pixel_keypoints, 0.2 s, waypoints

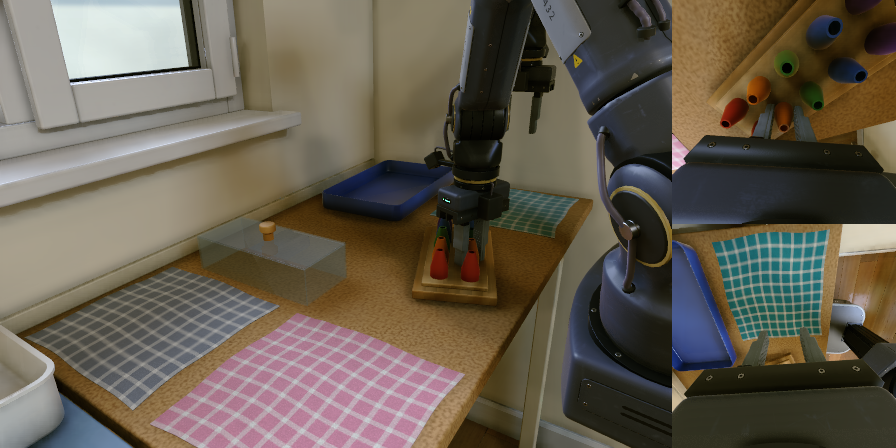R 382 -204 1014, 4 93 38, 82 18 -54, 45. L 219 51 796, 4 93 37, 86 -22 45, 27. Base. Camera 397, -4 -93 -37

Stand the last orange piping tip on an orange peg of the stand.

R686264500 L637441501645538505617552497
